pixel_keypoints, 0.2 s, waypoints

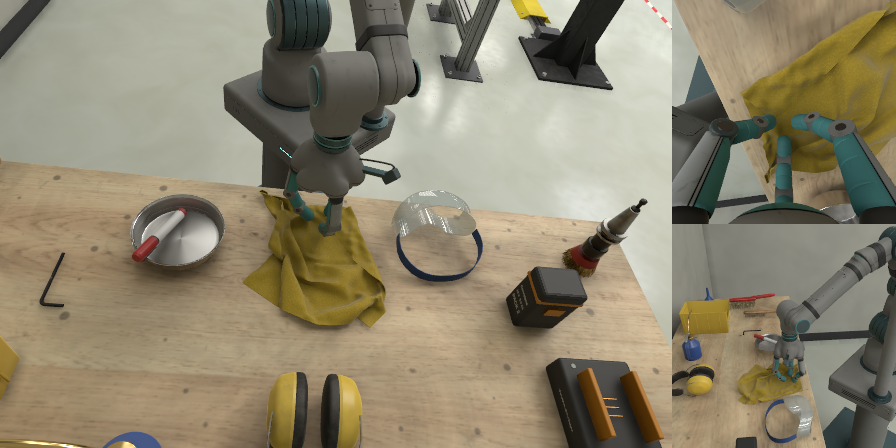R -28 -15 812, -12 62 78, -67 52 -52, 25, tips 0 -23 179, 20 11 178, -19 11 178. Camera 654, 15 -61 -78

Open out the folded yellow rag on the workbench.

R491419501493478503474498499t500500500i500500500m500500500
